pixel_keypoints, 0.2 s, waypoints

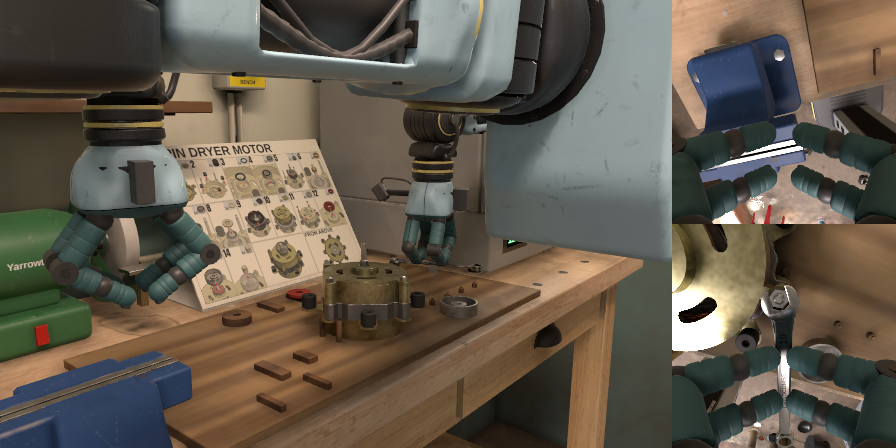R 140 67 897, 0 98 18, 39 -16 90, 3, tips 19 -10 109, 19 10 109, -19 9 109, -19 -9 109. L -163 68 490, 0 98 18, 84 -10 53, 10, tips 19 13 109, 19 -13 109, -19 -13 109, -19 13 109. Base. Camera 318, 0 -98 -18

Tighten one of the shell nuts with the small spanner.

R593447498589568500593564496t500505496i500491493m500490492r500508494 L290405499322618502279630497t500500500i500500500m500501499r500499500 B500500500
